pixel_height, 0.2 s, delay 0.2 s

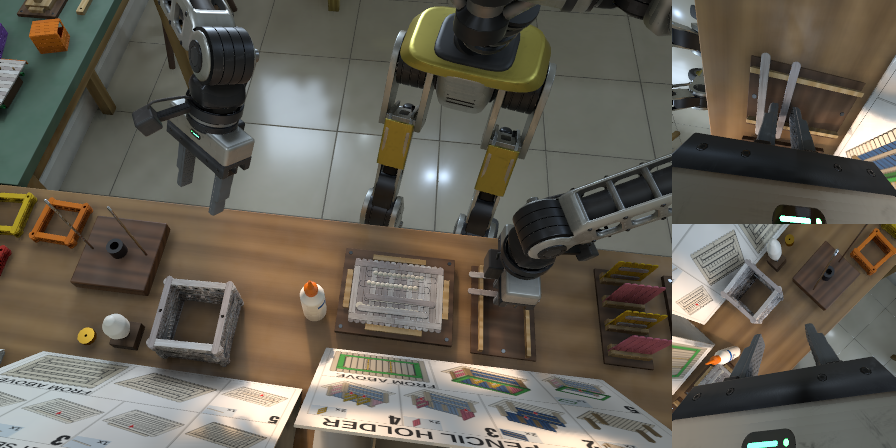R -206 602 390, -32 90 -29, -73 -4 68, 58. L 242 778 304, 0 100 0, -15 0 -99, 18. Base. Camera 807, -2 87 49, 100 3 0

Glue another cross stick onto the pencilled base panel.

L500291028500500500491 B500500500
